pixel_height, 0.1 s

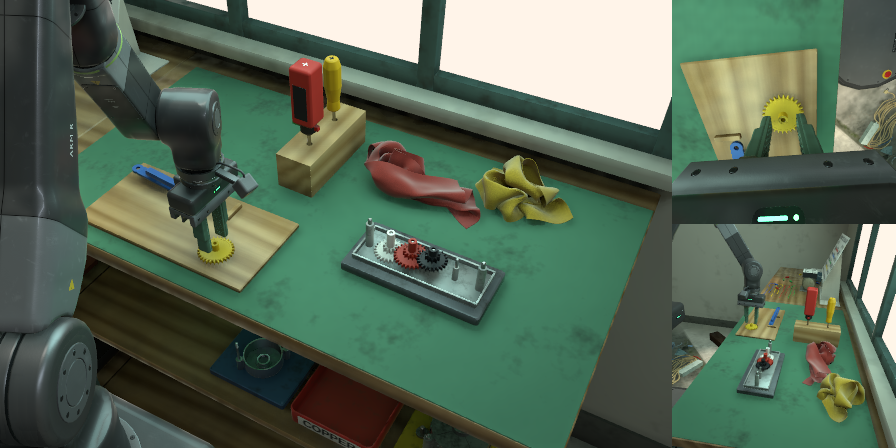R -203 782 812, 0 100 0, -51 0 -86, 31. Base. Camera 826, -1 68 73, 100 1 0

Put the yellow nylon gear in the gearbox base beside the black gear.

R213240033500500500493 B500500500
